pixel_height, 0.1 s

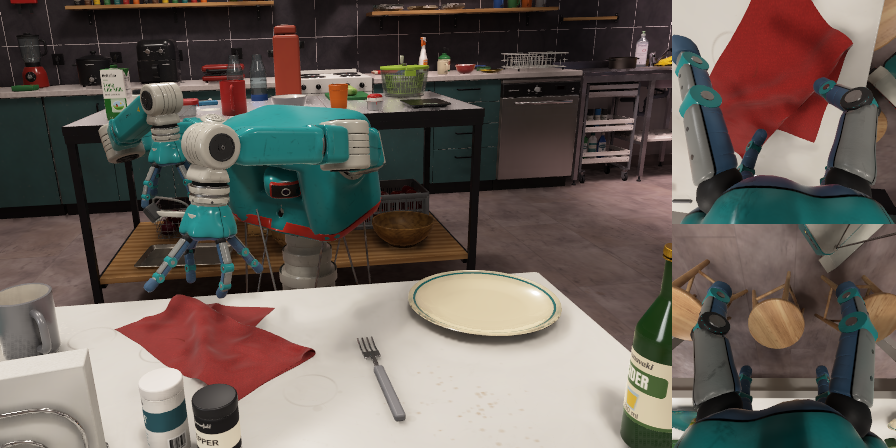R -376 324 1242, 0 100 0, 78 0 -62, 126, tips 0 -73 123, 72 0 123, 0 72 123, -72 0 123. L -212 357 820, -9 99 -14, -68 4 73, 75, tips 0 49 123, 94 0 111, 0 -40 123, -96 0 108. Camera 426, -1 31 95, 100 3 0

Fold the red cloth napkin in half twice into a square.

R172195102 L203278074503482500484t500492500i502500498m500508500r500500500
